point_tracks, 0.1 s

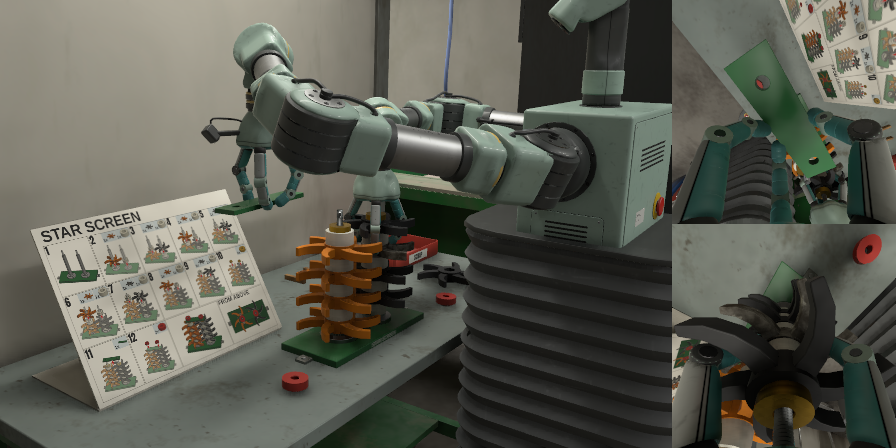R 77 38 1396, 0 97 24, 83 14 -54, 50, tips 0 -33 146, 28 16 146, -29 16 146. L -116 -39 1174, -1 97 25, -80 -15 59, 38, tips 0 38 147, 15 -16 143, -15 -16 142. Base. Camera 1331, 1 -97 -25
0: (375.4, 182.1, 1.367)
1: (359.3, 239.4, 1.415)
2: (389.7, 244.8, 1.377)
3: (0.000, -0.033, 0.146)
4: (0.028, 0.016, 0.146)
5: (-0.029, 0.016, 0.146)
10: (264.0, 127.2, 1.144)
11: (252.5, 197.4, 1.191)
12: (278.5, 202.2, 1.157)
13: (0.000, 0.038, 0.147)
14: (0.015, -0.016, 0.143)
15: (-0.015, -0.016, 0.142)
base: (0.000, 0.000, 0.000)

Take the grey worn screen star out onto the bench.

0: (375.8, 170.7, 1.362)
1: (362.7, 229.0, 1.405)
2: (386.7, 233.1, 1.376)
3: (0.000, -0.013, 0.139)
4: (0.004, 0.002, 0.134)
5: (-0.005, 0.003, 0.135)
10: (264.5, 126.2, 1.144)
11: (256.1, 197.0, 1.186)
12: (275.4, 200.6, 1.161)
13: (0.000, 0.014, 0.139)
14: (0.006, -0.004, 0.137)
15: (-0.007, -0.004, 0.136)
